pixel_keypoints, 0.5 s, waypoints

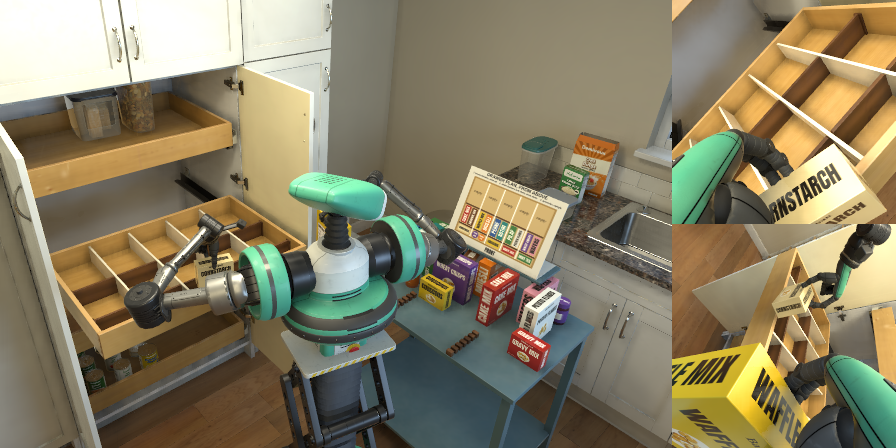R -7 -15 1944, -25 51 83, -89 21 -40, 46, tips 14 16 124, 23 77 125, 6 78 125, -10 43 56, -22 42 51. L -419 121 1843, -4 86 51, 44 47 -76, 45, tips 15 -17 124, 24 -77 125, 7 -77 125, -10 -42 56, -22 -42 51. Base. Camera 2153, 4 -86 -50

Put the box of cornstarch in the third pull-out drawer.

R507465499504489498491494501t504543485i498477494m499477492r500500500l500500500 L373507499378558502374546496t503458485i497522495m499522493r500500500l500500500 B495525621
